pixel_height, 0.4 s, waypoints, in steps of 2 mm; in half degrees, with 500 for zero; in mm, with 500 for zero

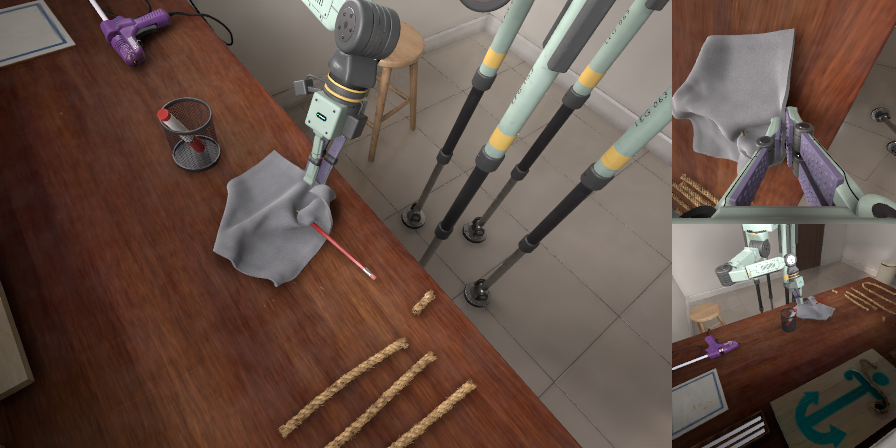R 14 537 445, -24 93 -29, 59 38 72, 4. Camera 1312, 8 84 54, 100 -10 0

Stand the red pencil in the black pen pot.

R313173388500500500508
